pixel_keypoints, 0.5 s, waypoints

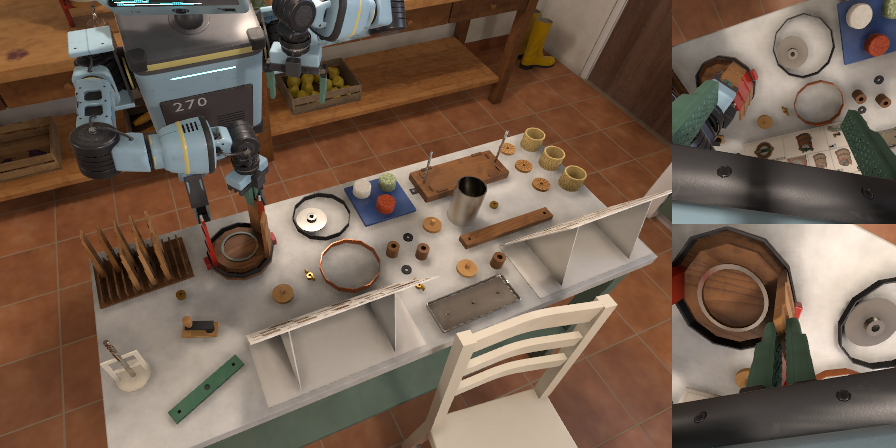R -229 -68 1243, -3 63 78, 54 -65 54, 6. L -93 -314 1107, -3 63 77, 99 11 -5, 110. Base. Camera 1094, 3 -63 -78

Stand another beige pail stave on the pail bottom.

R410414500411469496421454504 L459238500
